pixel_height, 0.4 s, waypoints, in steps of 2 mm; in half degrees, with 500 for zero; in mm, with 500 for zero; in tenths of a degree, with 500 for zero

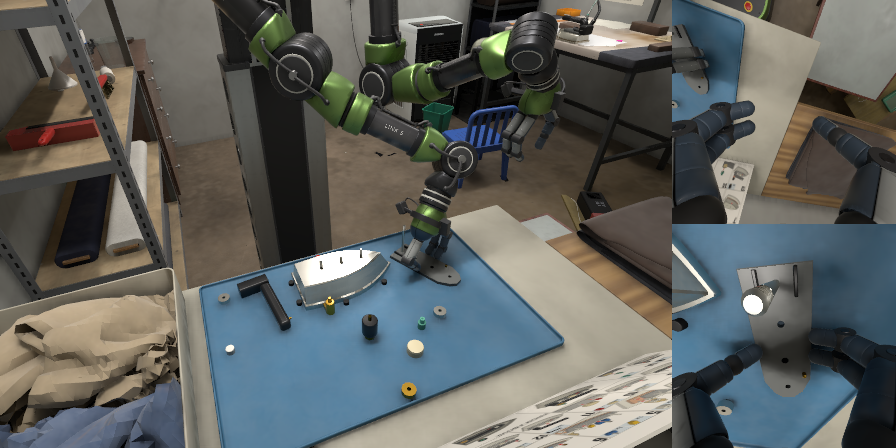R 169 607 671, 0 100 -1, 70 0 72, 45, tips 0 -30 129, 12 32 131, -12 32 131. L 387 401 785, 0 100 0, 84 0 54, 60, tips 0 39 137, 12 -38 138, -12 -38 138. Base. Camera 1419, -2 59 81, 100 4 0

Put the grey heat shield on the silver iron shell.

R423262408500500500485t500513494i500488496m500488496 L526150509500500500499t500500500i500501500m500501500 B500500500
